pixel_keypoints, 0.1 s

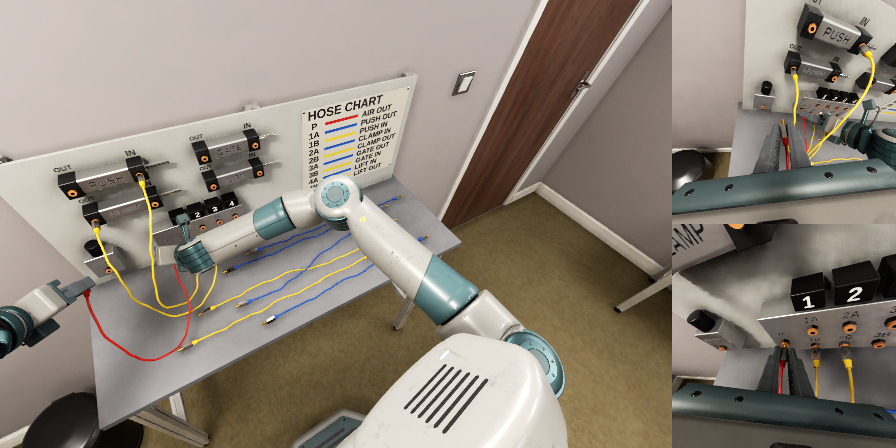R -475 82 894, -64 5 76, 76 -5 65, 14. L -526 130 640, -15 -15 98, 81 -58 3, 14. Base. Camera 868, 6 -65 -75

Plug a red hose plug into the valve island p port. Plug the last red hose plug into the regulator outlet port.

R346536509332536513339535503 L200629500251588500243596501 B500500500
